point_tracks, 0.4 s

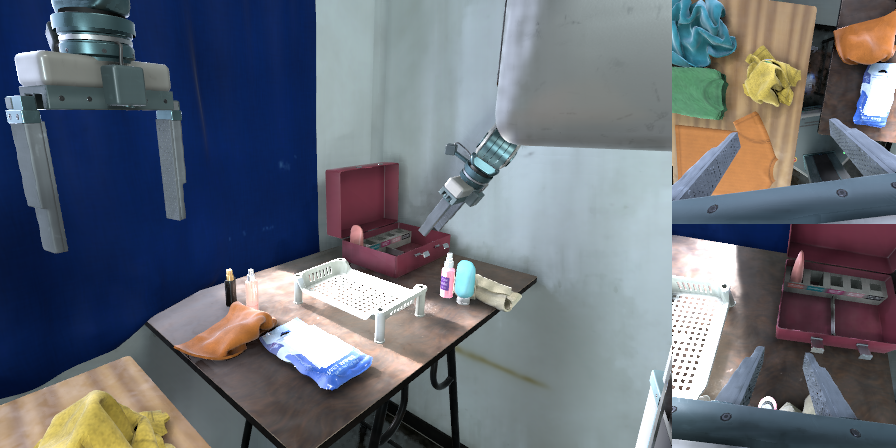R 251 9 1054, -41 67 61, 71 -19 68, 56. L -233 -2 441, 0 96 27, 49 -23 84, 128. Base. Camera 461, 1 -96 -27
0: (458.3, 193.3, 0.981)
1: (422.8, 229.3, 1.028)
2: (438.6, 223.6, 1.080)
10: (105.4, 106.9, 0.409)
11: (177.2, 207.6, 0.503)
12: (48.0, 239.0, 0.379)
base: (0.000, 0.000, 0.000)

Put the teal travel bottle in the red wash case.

0: (490.8, 198.8, 0.919)
1: (451.4, 236.8, 0.967)
2: (466.9, 230.4, 1.018)
10: (105.6, 106.9, 0.409)
11: (177.3, 207.5, 0.503)
12: (48.1, 238.9, 0.379)
